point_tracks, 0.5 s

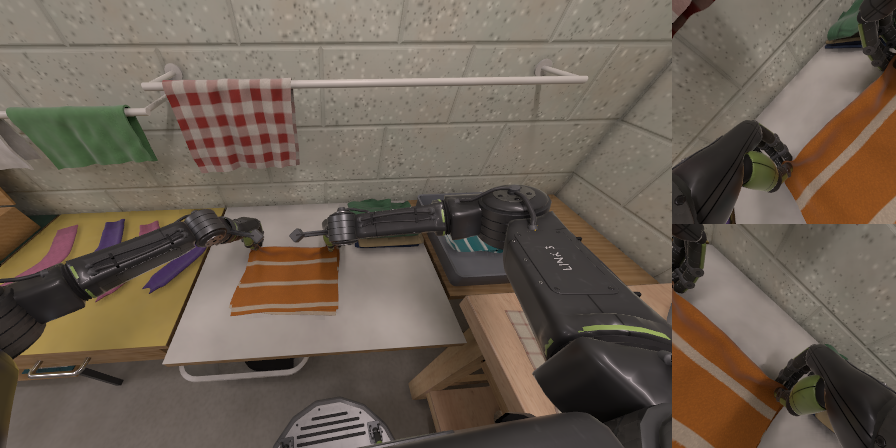R -16 69 694, 0 68 73, -16 -72 67, 0, tips 16 41 123, 21 56 126, 4 55 126, -13 48 120, -27 51 109. L -243 67 693, 0 68 74, -19 72 -66, 0, tips 15 -43 122, 21 -57 125, 4 -54 125, -12 -52 121, -28 -53 109. Base. Head -8 45. Camera 587, 0 -71 -71
0: (329.0, 218.2, 0.606)
1: (330.1, 248.2, 0.687)
2: (329.1, 243.1, 0.700)
3: (0.016, 0.041, 0.123)
4: (0.021, 0.056, 0.126)
5: (0.004, 0.055, 0.126)
6: (-0.013, 0.048, 0.120)
7: (-0.027, 0.051, 0.109)
10: (244.0, 217.8, 0.604)
11: (254.2, 247.6, 0.686)
12: (257.0, 242.5, 0.699)
13: (0.015, -0.043, 0.122)
14: (0.021, -0.057, 0.125)
15: (0.004, -0.054, 0.125)
16: (-0.012, -0.052, 0.121)
17: (-0.028, -0.053, 0.109)
base: (0.000, 0.000, 0.000)
head: (-0.139, 0.785)

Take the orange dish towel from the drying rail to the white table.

0: (329.3, 218.0, 0.637)
1: (330.2, 246.3, 0.719)
2: (329.3, 241.4, 0.732)
3: (0.017, 0.055, 0.118)
4: (0.021, 0.046, 0.122)
5: (0.004, 0.051, 0.123)
6: (-0.013, 0.048, 0.121)
10: (248.3, 217.6, 0.636)
11: (257.7, 245.7, 0.719)
12: (260.3, 240.8, 0.732)
13: (0.016, -0.054, 0.118)
14: (0.021, -0.050, 0.122)
15: (0.004, -0.051, 0.123)
16: (-0.012, -0.053, 0.122)
head: (-0.142, 0.786)
